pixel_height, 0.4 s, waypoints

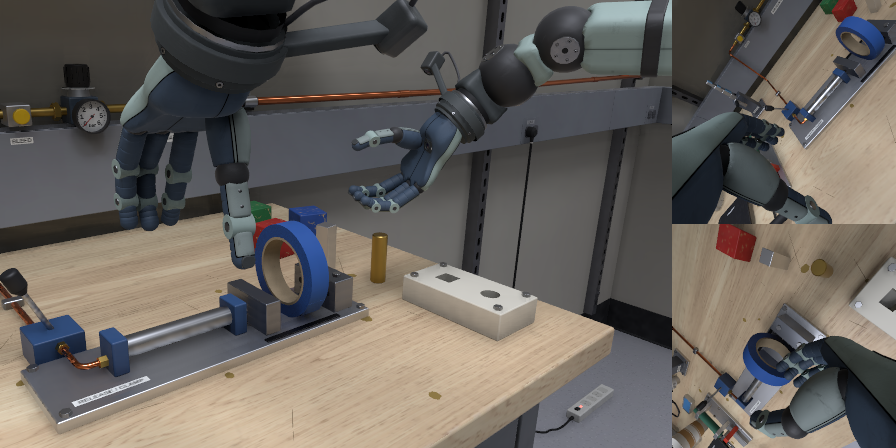R 32 142 679, -93 9 -35, 1 97 23, 47, tips 12 10 105, 18 69 105, 3 70 105, -10 70 102. L -82 116 354, 0 100 0, 66 0 -75, 81, tips 13 10 103, 18 -89 104, 3 -89 105, -11 -90 102. Camera 328, 1 29 96, 100 -3 0

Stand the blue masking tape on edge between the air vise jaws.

done
